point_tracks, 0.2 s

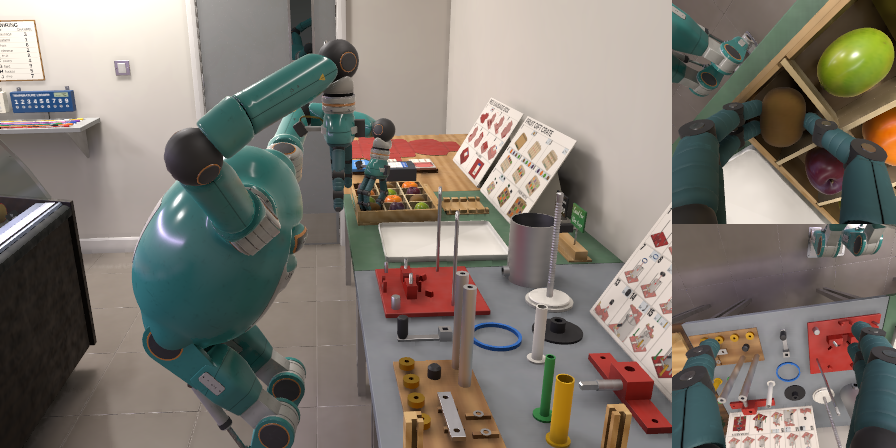R 8 -61 1144, 2 94 33, 5 -33 94, 126, tips 0 -75 146, 12 74 147, -12 74 147. L 112 -56 1913, -14 97 18, 66 -4 75, 38, tips 0 27 146, 12 -27 147, -12 -30 147. Base. Camera 629, -2 -94 -33
0: (338.3, 125.5, 1.104)
1: (337.5, 201.7, 1.075)
2: (341.2, 179.5, 1.213)
3: (0.000, -0.075, 0.146)
4: (0.012, 0.074, 0.147)
5: (-0.012, 0.074, 0.147)
10: (376.9, 166.4, 1.891)
11: (376.9, 204.6, 1.935)
12: (365.3, 205.0, 1.891)
13: (0.000, 0.027, 0.146)
14: (0.012, -0.027, 0.147)
15: (-0.012, -0.030, 0.147)
base: (0.000, 0.000, 0.000)

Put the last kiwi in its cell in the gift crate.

0: (338.2, 125.5, 1.104)
1: (337.5, 201.7, 1.075)
2: (341.2, 179.5, 1.213)
10: (376.8, 167.3, 1.892)
11: (375.4, 205.5, 1.930)
12: (366.8, 205.8, 1.897)
13: (0.000, 0.016, 0.143)
14: (0.012, -0.020, 0.145)
15: (-0.012, -0.021, 0.145)
